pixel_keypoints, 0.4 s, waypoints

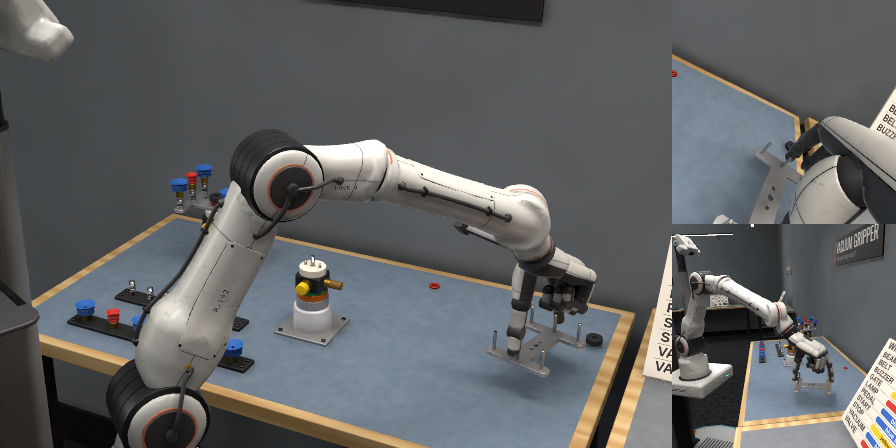R 349 180 1629, -1 91 41, 69 -29 67, 86, tips 22 -7 177, 22 137 178, 9 64 89, -14 60 80, -31 59 73. Camera 917, 1 -91 -41

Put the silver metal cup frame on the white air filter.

R675502498649608504686586491t500508501i500492501m500500500r500500499l501500500
